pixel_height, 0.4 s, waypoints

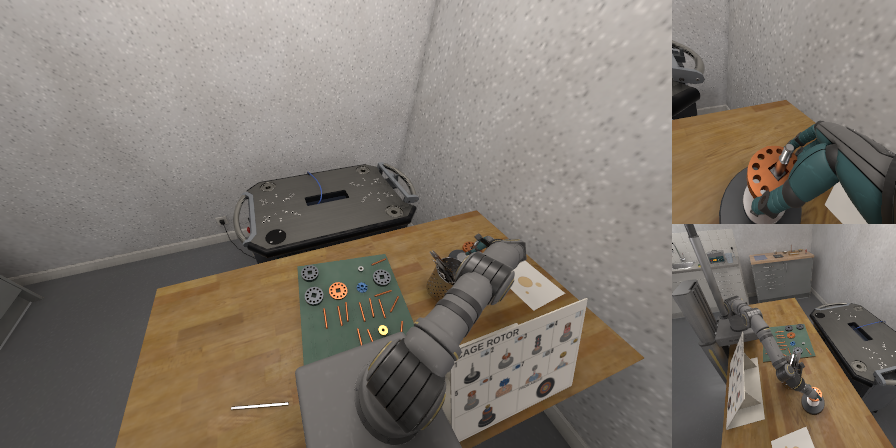R 545 706 568, -31 89 32, 72 0 69, 44, tips 13 0 105, 12 77 107, 5 38 52. Base. Camera 817, 0 71 71, 100 0 0

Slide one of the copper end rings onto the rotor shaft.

R467253070500500501485t501521500i502480500m500500500
